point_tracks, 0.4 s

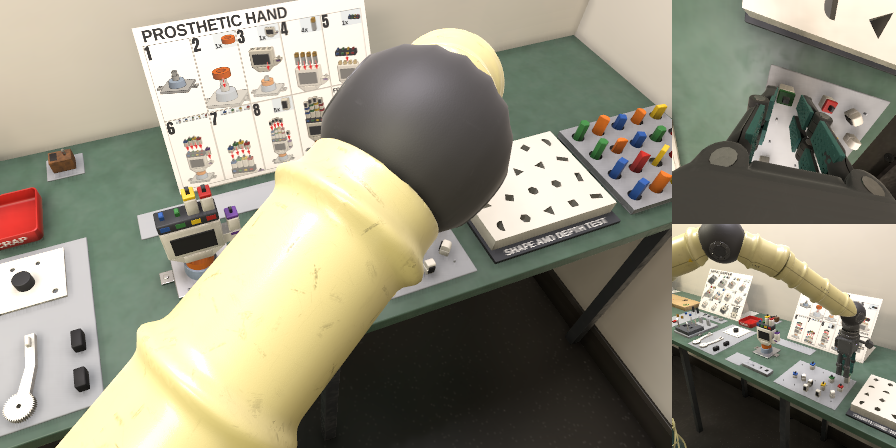R 146 -66 945, -2 62 78, 35 74 -58, 28. Base. Camera 751, 2 -62 -78
0: (426.0, 136.6, 0.851)
1: (409.6, 177.4, 0.959)
2: (421.4, 195.9, 0.931)
base: (0.000, 0.000, 0.000)

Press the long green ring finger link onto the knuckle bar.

0: (424.4, 143.0, 0.862)
1: (408.4, 182.5, 0.969)
2: (420.0, 200.9, 0.942)
